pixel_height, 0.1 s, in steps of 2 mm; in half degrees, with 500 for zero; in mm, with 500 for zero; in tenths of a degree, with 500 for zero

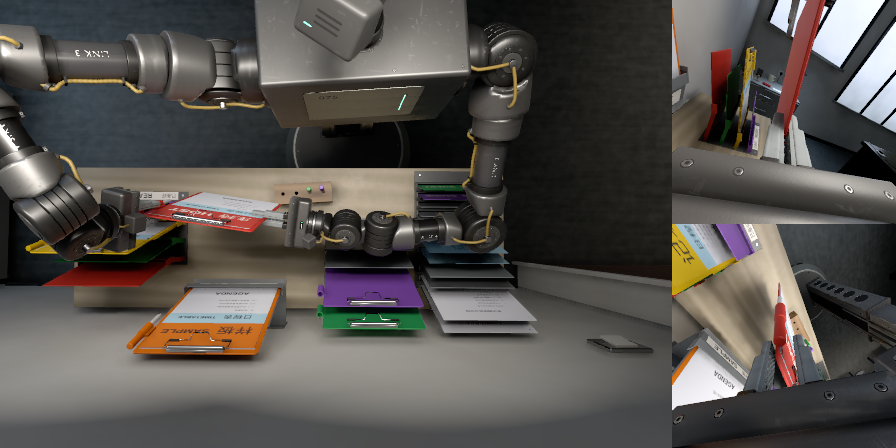R -389 886 57, 22 95 21, 18 -25 95, 23. L -193 996 53, -99 -1 14, 14 -26 96, 3. Base. Camera 2106, -1 100 4, 100 1 0

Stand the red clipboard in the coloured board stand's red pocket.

R152212610504491514500 L256215556500500501497 B500500500
